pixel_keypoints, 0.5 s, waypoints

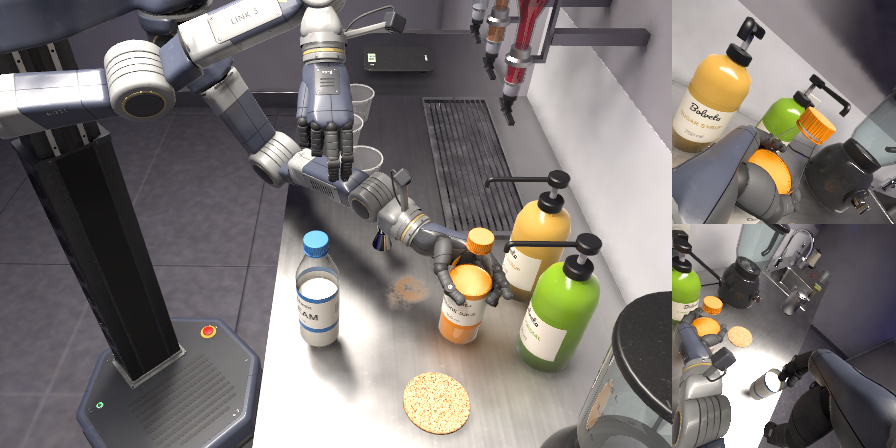R 2 -97 813, 0 73 68, 6 68 -73, 55, tips 15 12 124, 24 81 125, 6 82 125, -10 40 66, -21 39 60. L 208 107 815, 15 83 -53, -99 11 -10, 45, tips 16 -23 123, 20 -94 127, 4 -72 124, -13 -83 122, -28 -88 109. Camera 749, 0 -74 -67

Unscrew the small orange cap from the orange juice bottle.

R501293500499379502502426498t500500500i500500500m500500500r500500500l500500500 L617505500622608502653602499t500477494i501509501m500505499r500499500l500507501
